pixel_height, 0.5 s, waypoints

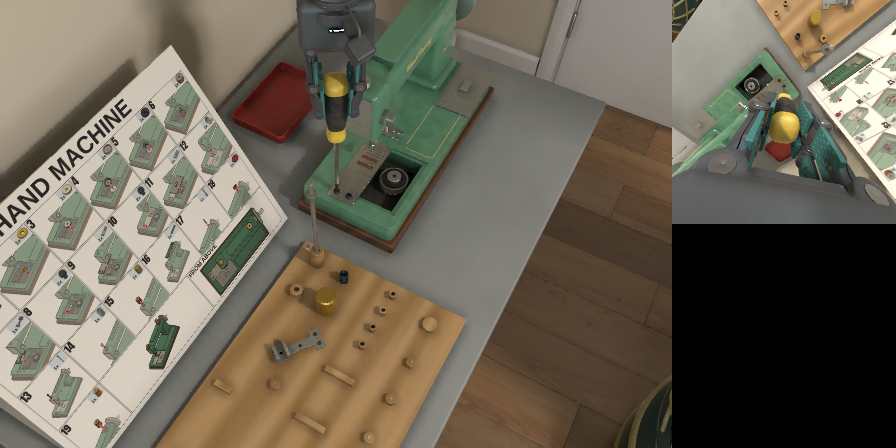R -5 598 608, 0 100 0, -100 0 -6, 28. Base. Camera 840, -1 82 57, 100 1 0

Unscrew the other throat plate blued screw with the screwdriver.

R335088249499499499472
